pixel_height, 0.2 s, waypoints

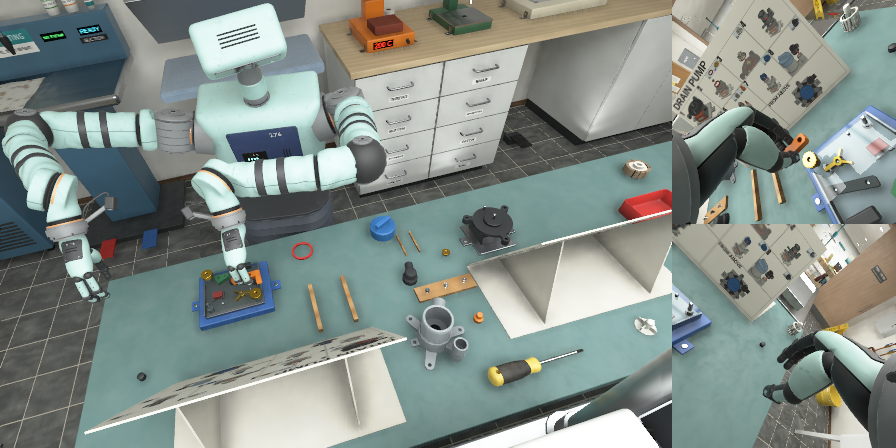R -520 585 400, 0 100 0, 25 0 -97, 35, tips 12 16 105, 18 63 105, 3 63 106. L -246 615 428, 1 100 1, -31 0 95, 9, tips 13 -29 104, 18 -50 105, 3 -51 105. Base. Camera 738, -6 74 67, 100 8 0

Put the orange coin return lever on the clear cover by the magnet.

R104284154500500500499t500500500i500500500m500500500 L220282122500505501491t501485495i499510496m501506497 B500500500
